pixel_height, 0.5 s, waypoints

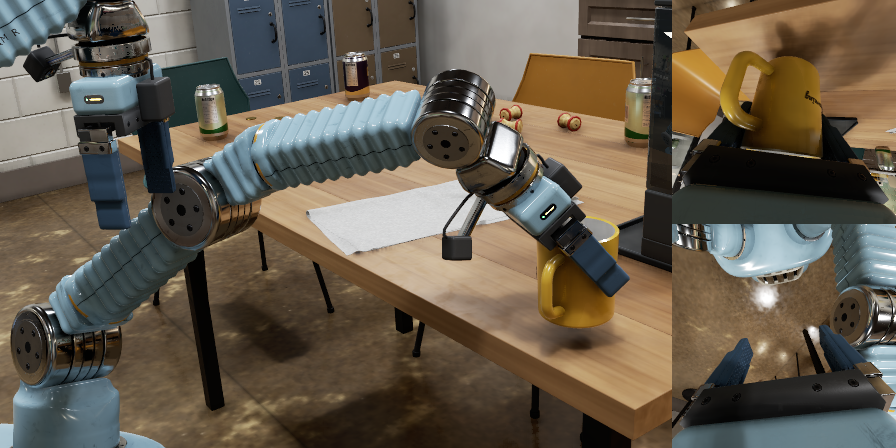R -213 232 742, 0 100 0, 21 0 98, 94. L 236 352 774, 62 77 13, -21 0 98, 86. Camera 439, -3 35 94, 100 8 0

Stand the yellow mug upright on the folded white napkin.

R138196207500500500500 L510193107500491500490
